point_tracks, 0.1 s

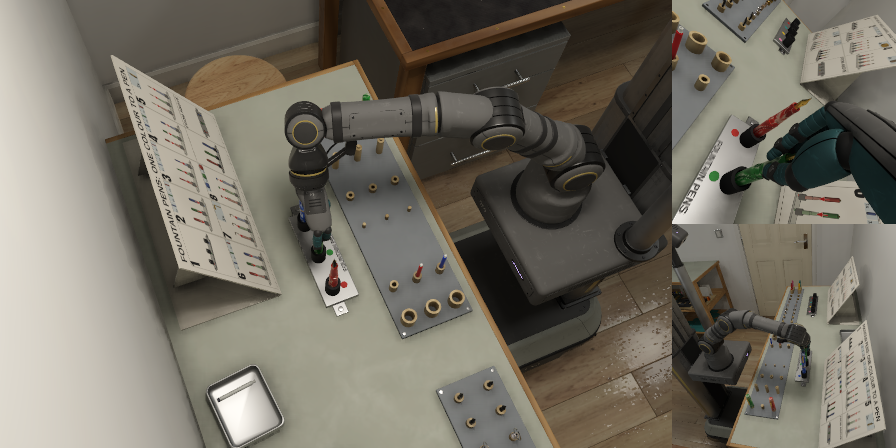R -27 17 1302, -3 43 90, 14 90 -42, 4, tips 13 30 105, 18 45 106, 3 47 105. Base. Camera 2148, 3 -43 -90
0: (319.9, 201.7, 1.194)
1: (318.5, 226.5, 1.307)
2: (320.3, 238.8, 1.297)
3: (0.013, 0.030, 0.105)
4: (0.018, 0.045, 0.106)
5: (0.003, 0.047, 0.105)
base: (0.000, 0.000, 0.000)

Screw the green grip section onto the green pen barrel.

0: (320.2, 201.9, 1.193)
1: (320.9, 228.0, 1.305)
2: (318.4, 238.1, 1.297)
3: (0.014, 0.045, 0.100)
4: (0.017, 0.036, 0.102)
5: (0.004, 0.044, 0.103)
